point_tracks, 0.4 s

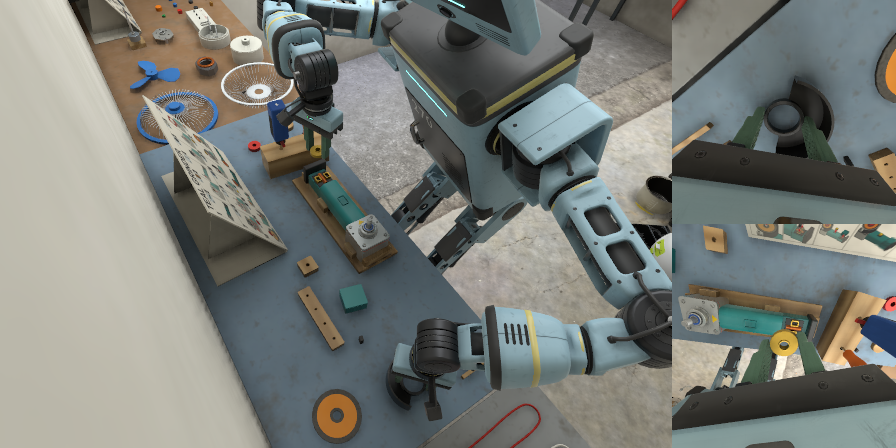R -44 -181 947, -2 59 81, -80 -49 34, 36. L 161 323 813, -3 59 81, -97 -22 13, 53. Base. Camera 861, 3 -59 -81
0: (315.9, 106.3, 0.850)
1: (326.0, 152.7, 0.938)
2: (307.6, 142.7, 0.956)
10: (425.5, 361.5, 0.716)
11: (395.7, 374.6, 0.817)
12: (430.7, 384.3, 0.808)
base: (0.000, 0.000, 0.000)

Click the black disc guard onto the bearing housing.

0: (315.9, 106.1, 0.850)
1: (324.3, 151.7, 0.939)
2: (309.1, 143.4, 0.955)
10: (425.1, 345.5, 0.699)
11: (397.1, 360.8, 0.801)
12: (428.1, 370.8, 0.791)
